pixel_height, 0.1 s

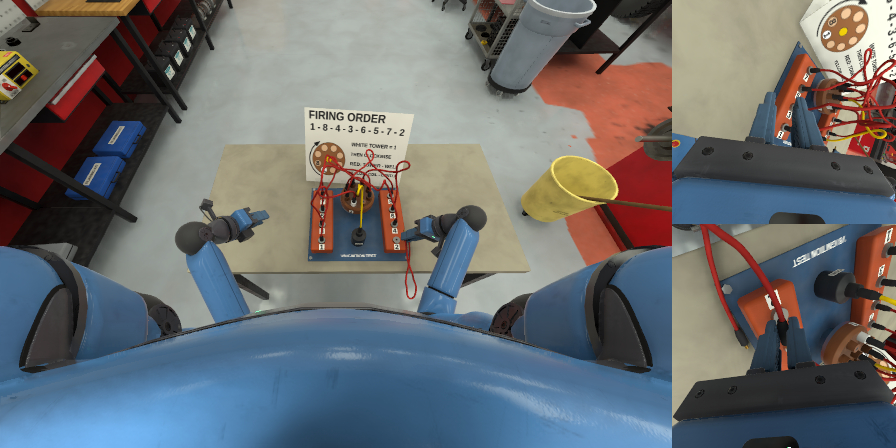R 250 727 319, -52 84 13, -84 -54 8, 14. L -236 618 336, 35 71 62, 74 -61 28, 23. Base. Head 0 63. Camera 832, 0 89 45, 100 0 0

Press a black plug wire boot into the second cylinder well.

R402238106486520511487 L260217214 B500500500
